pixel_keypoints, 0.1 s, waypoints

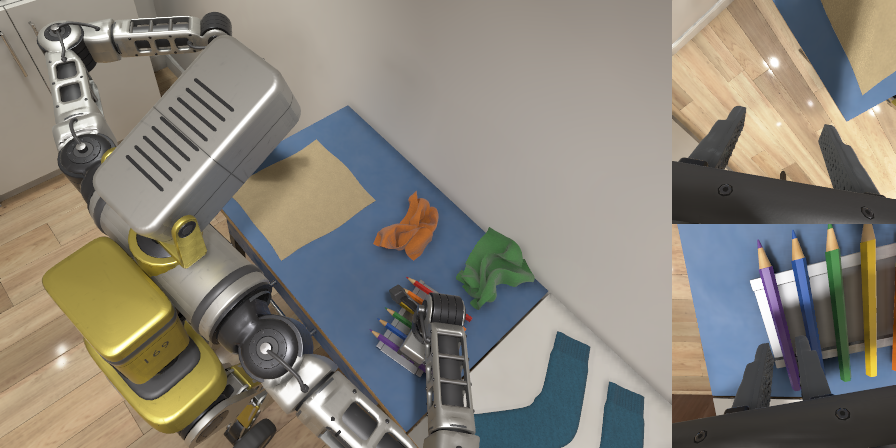R 156 255 952, -11 51 85, 58 -67 47, 22. L -266 -283 1122, -11 52 85, -13 84 -53, 70. Base. Camera 1789, 11 -52 -85

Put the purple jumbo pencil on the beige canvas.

R589658511568697510577673510 L385265500385345500395306500 B500500500
